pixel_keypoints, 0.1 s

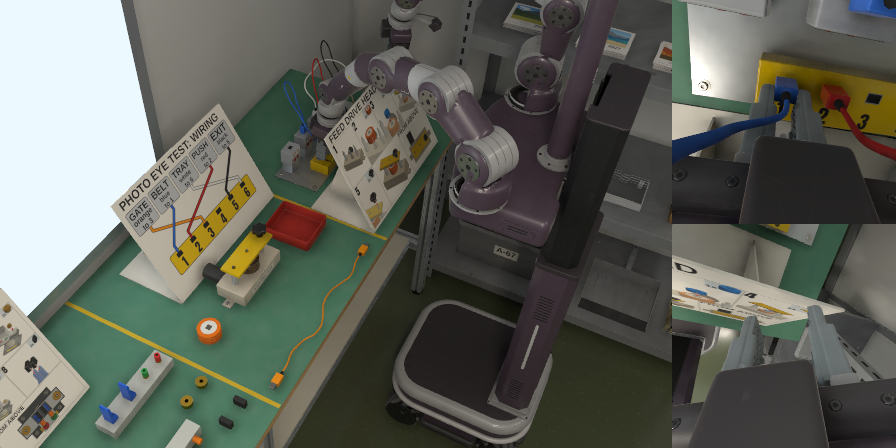R 152 -449 1977, -9 47 88, -5 -88 46, 40. L -35 -201 2087, -13 63 77, 47 -64 61, 17. Base. Camera 1456, 1 -68 -73

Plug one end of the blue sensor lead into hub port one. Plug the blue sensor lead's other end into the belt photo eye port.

R563198500 L490344501487389498484394503 B500500500
